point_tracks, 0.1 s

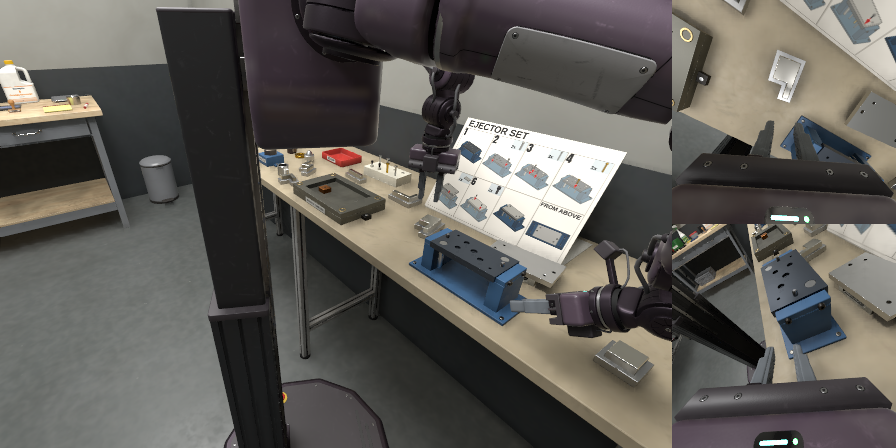R 344 149 641, -50 17 85, 86 4 50, 26. L 236 -73 887, 0 87 49, 89 23 -40, 28. Base. Camera 510, 1 -87 -49
0: (597.3, 306.5, 0.539)
1: (515.2, 305.6, 0.629)
2: (530.1, 303.7, 0.652)
10: (434.7, 148.0, 0.829)
11: (437.5, 196.1, 0.878)
12: (418.8, 192.4, 0.897)
base: (0.000, 0.000, 0.000)

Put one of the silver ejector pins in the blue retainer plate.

0: (597.1, 306.3, 0.539)
1: (515.1, 305.5, 0.629)
2: (530.0, 303.7, 0.652)
10: (428.8, 143.0, 0.873)
11: (431.9, 188.6, 0.925)
12: (413.6, 186.1, 0.938)
